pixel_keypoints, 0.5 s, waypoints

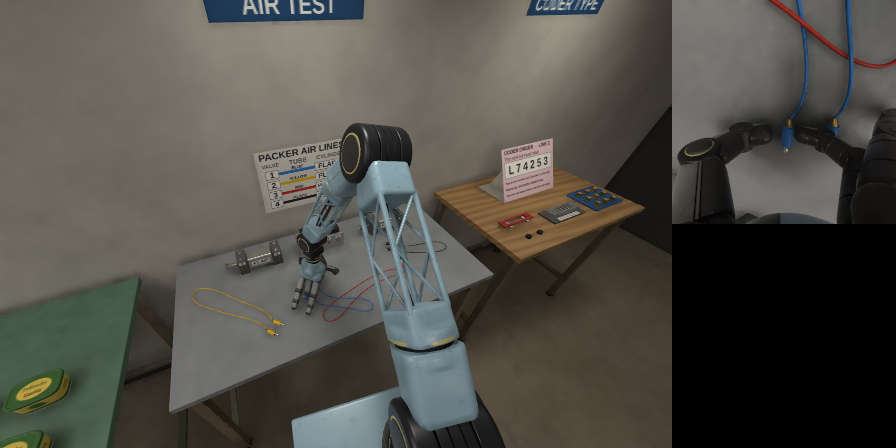R -85 264 1089, 0 76 65, -39 60 -70, 24, tips 0 -25 158, 30 123 159, 0 23 160, -30 125 157. Base. Camera 916, 0 -76 -65

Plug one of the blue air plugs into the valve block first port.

R478564500480588496478596504t500505500i500503497m500494500r500501499 B500500500
